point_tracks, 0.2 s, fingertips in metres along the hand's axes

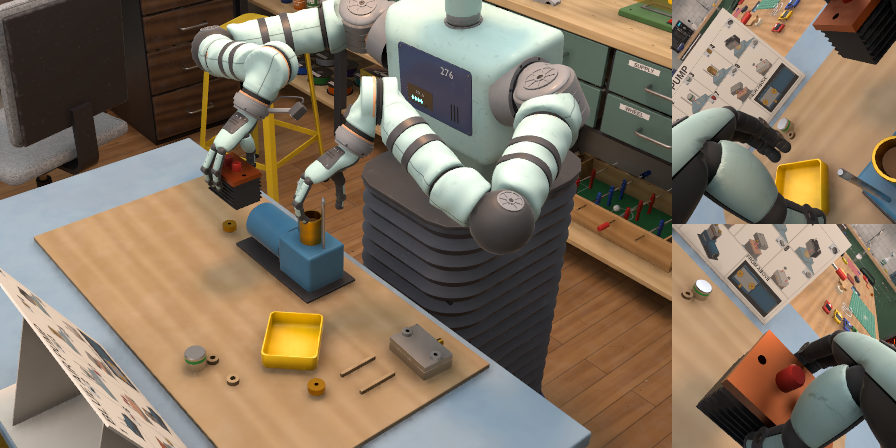R -178 -80 1495, 0 83 56, -78 34 -52, 52, tips 12 7 105, 17 71 105, 3 71 105. L -24 -25 1415, -1 83 55, 86 -28 42, 55, tips 13 -6 105, 18 -73 106, 3 -74 105. Base. Camera 1767, 1 -83 -55
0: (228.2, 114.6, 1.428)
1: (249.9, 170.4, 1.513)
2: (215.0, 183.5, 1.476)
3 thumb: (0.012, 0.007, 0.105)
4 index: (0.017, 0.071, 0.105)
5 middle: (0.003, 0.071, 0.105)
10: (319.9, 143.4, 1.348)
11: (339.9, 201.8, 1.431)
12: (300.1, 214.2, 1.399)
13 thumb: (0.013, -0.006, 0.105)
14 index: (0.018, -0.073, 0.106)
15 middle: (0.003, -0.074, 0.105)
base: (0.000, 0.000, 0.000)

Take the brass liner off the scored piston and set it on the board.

0: (214.9, 121.2, 1.442)
1: (233.4, 177.5, 1.523)
2: (205.8, 187.8, 1.494)
3 thumb: (0.015, 0.044, 0.095)
4 index: (0.017, 0.044, 0.100)
5 middle: (0.003, 0.057, 0.102)
10: (311.8, 119.3, 1.368)
11: (332.0, 178.0, 1.451)
12: (292.6, 190.2, 1.418)
13 thumb: (0.013, -0.005, 0.105)
14 index: (0.018, -0.074, 0.106)
15 middle: (0.003, -0.074, 0.106)
